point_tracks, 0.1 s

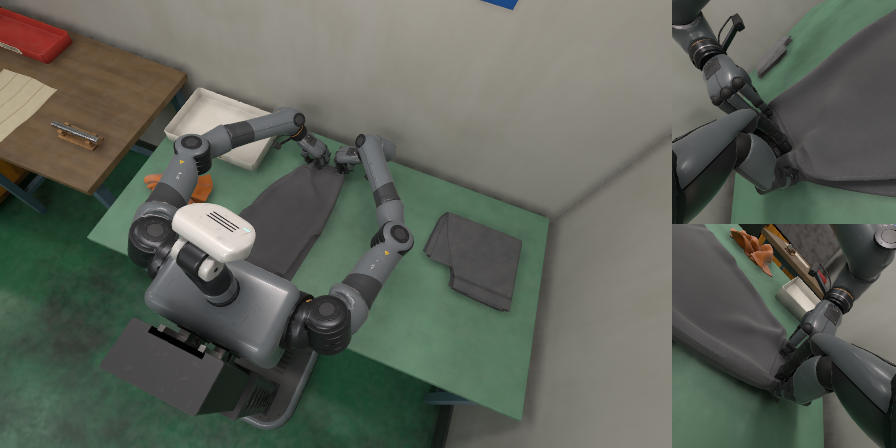R 26 -198 1342, -10 34 93, -92 -39 5, 0, tips 16 36 125, 24 52 125, 6 52 127, -13 48 121. L -77 -228 1378, 2 40 92, -93 -34 17, 25, tips 17 -24 124, 25 -66 125, 6 -64 125, -14 -64 121. Base. Camera 1162, 8 -44 -90
0: (346.1, 152.1, 1.230)
1: (344.5, 170.2, 1.341)
2: (339.5, 168.1, 1.342)
3: (0.016, 0.036, 0.125)
4: (0.024, 0.052, 0.125)
5: (0.006, 0.052, 0.127)
6: (-0.013, 0.048, 0.121)
10: (312.1, 143.4, 1.268)
11: (309.1, 160.8, 1.381)
12: (319.9, 164.4, 1.374)
13: (0.017, -0.024, 0.124)
14: (0.025, -0.066, 0.125)
15: (0.006, -0.064, 0.125)
16: (-0.014, -0.064, 0.121)
base: (0.000, 0.000, 0.000)

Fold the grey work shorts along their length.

0: (346.2, 152.0, 1.231)
1: (344.6, 170.2, 1.343)
2: (339.6, 168.1, 1.344)
3: (0.021, 0.071, 0.109)
4: (0.023, 0.034, 0.117)
5: (0.006, 0.039, 0.120)
6: (-0.012, 0.048, 0.121)
10: (312.6, 144.5, 1.274)
11: (310.8, 162.2, 1.386)
12: (318.7, 164.9, 1.381)
13: (0.017, -0.030, 0.124)
14: (0.024, -0.058, 0.125)
15: (0.006, -0.058, 0.125)
16: (-0.014, -0.060, 0.121)
base: (0.000, 0.000, 0.001)
